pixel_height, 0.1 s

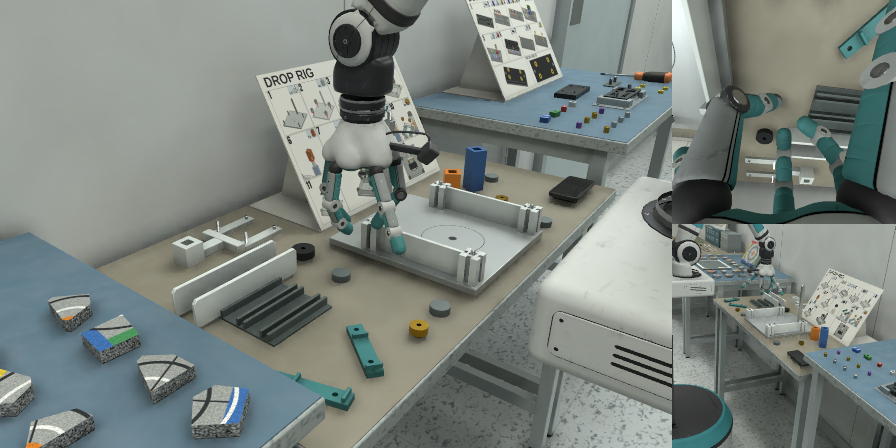R 34 353 771, -1 100 1, -100 -1 -8, 31, tips 0 -24 147, 112 -37 130, 14 19 147, -14 19 147, -113 -36 129. Base. Camera 471, 0 42 91, 100 0 0

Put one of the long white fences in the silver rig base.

R338222118500518501501t500500500i501500499m499499500r500500500l500500501 B500500500
